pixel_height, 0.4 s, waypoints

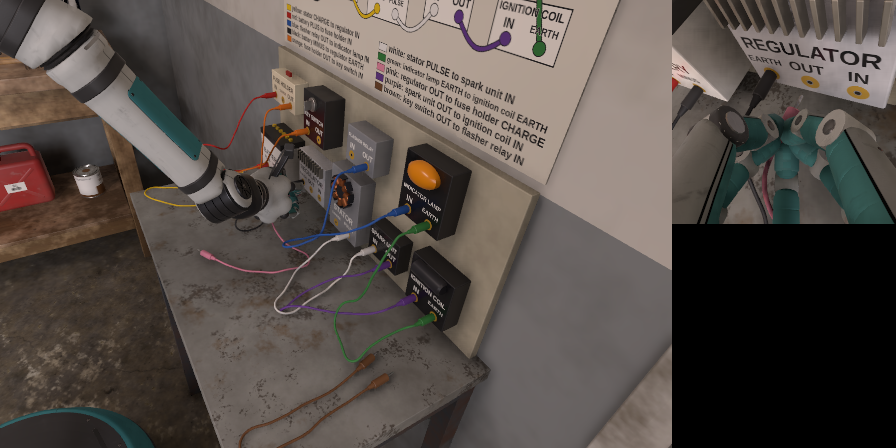R -76 489 762, 33 49 81, 9 84 -54, 7, tips 0 -12 146, 8 -3 144, 7 9 145, -5 10 145, -9 -5 145. Base. Camera 553, 3 59 80, 100 -5 0

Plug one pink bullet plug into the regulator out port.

R291194064500500500493t500507496i494503496m493492494r505490494l508505494 B500500500
